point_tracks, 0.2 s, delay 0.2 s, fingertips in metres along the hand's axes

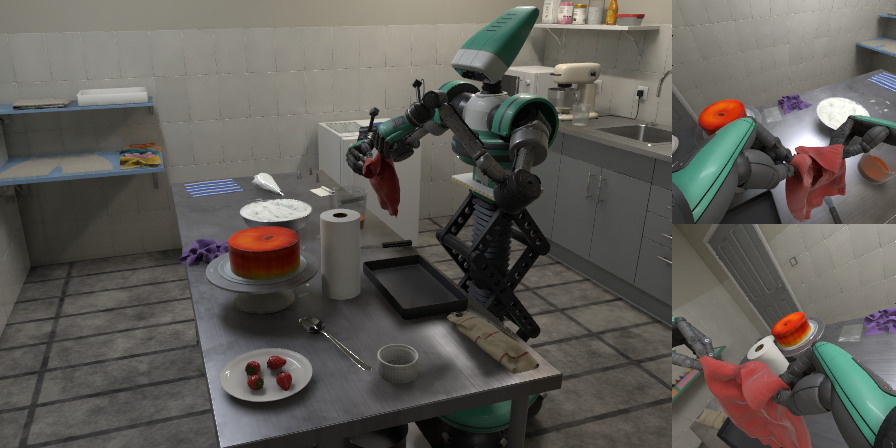R 102 -187 1864, 39 64 -66, -91 15 -39, 0, tips 15 38 125, 21 49 125, 4 48 126, -13 47 122, -28 49 109. L 147 -220 1735, -9 61 78, 98 -8 17, 0, tips 14 -42 125, 22 -50 126, 3 -49 126, -13 -47 121, -27 -49 109. Base. Camera 1594, -1 -94 -34
0: (351.7, 143.1, 1.943)
1: (369.8, 163.6, 1.867)
2: (364.2, 164.3, 1.860)
3 thumb: (0.015, 0.038, 0.125)
4 index: (0.021, 0.049, 0.125)
5 middle: (0.004, 0.048, 0.126)
6 ring: (-0.013, 0.047, 0.122)
7 little: (-0.028, 0.049, 0.109)
10: (391.3, 117.7, 1.640)
11: (387.9, 148.1, 1.736)
12: (381.4, 148.6, 1.733)
13 thumb: (0.014, -0.042, 0.125)
14 index: (0.022, -0.050, 0.126)
15 middle: (0.003, -0.049, 0.126)
16 ring: (-0.013, -0.047, 0.121)
17 little: (-0.027, -0.049, 0.109)
base: (0.000, 0.000, 0.000)

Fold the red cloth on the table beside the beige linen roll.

0: (351.5, 145.5, 1.948)
1: (369.6, 164.7, 1.869)
2: (364.0, 165.4, 1.862)
3 thumb: (0.017, 0.061, 0.117)
4 index: (0.020, 0.041, 0.121)
5 middle: (0.005, 0.042, 0.122)
10: (390.6, 114.1, 1.643)
11: (387.7, 146.0, 1.735)
12: (381.1, 146.4, 1.732)
13 thumb: (0.017, -0.060, 0.118)
14 index: (0.020, -0.038, 0.120)
15 middle: (0.004, -0.043, 0.123)
16 ring: (-0.013, -0.048, 0.121)
